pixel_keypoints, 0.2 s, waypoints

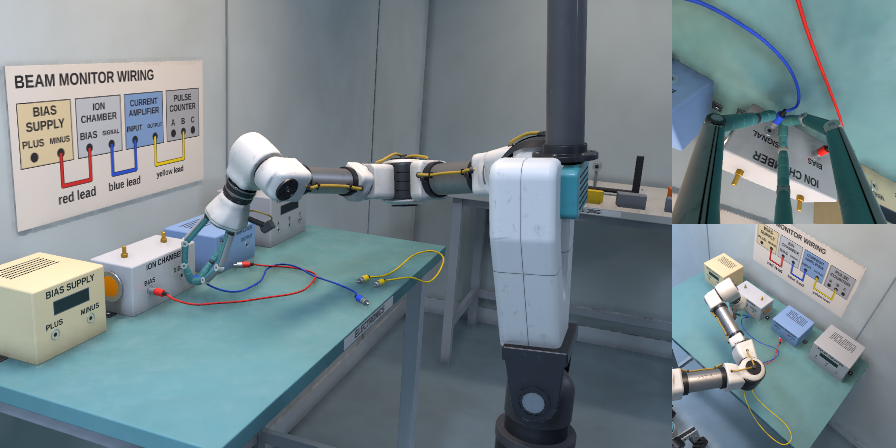R -281 111 1438, -46 80 39, -38 22 -90, 5, tips 0 -19 198, 1 2 198, -6 2 200. Base. Camera 525, 4 -97 -26

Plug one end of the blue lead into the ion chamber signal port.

R380510501364574512348586490t500525491i469481481m536480479 B500500500
